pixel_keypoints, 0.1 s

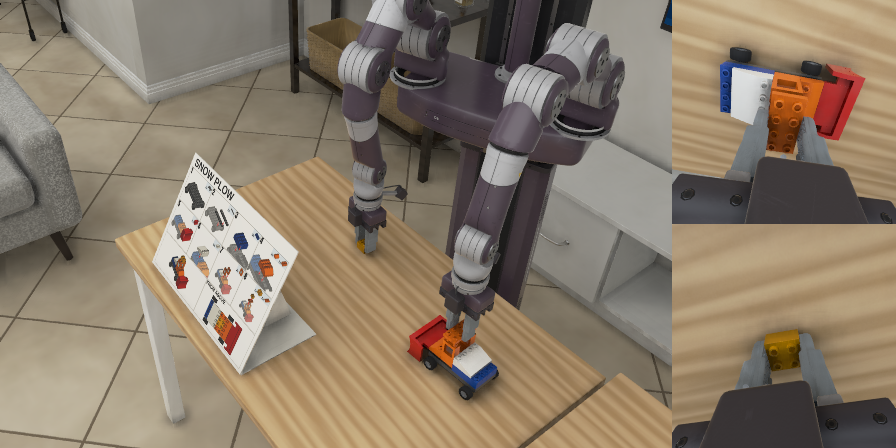R 74 46 1740, -1 77 64, -54 -54 65, 31. L 248 206 1388, -1 77 63, -65 -49 58, 31. Base. Camera 1159, 1 -77 -63

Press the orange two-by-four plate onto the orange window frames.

R530469500533532502524520498 L631588500615644498630661503 B500500500
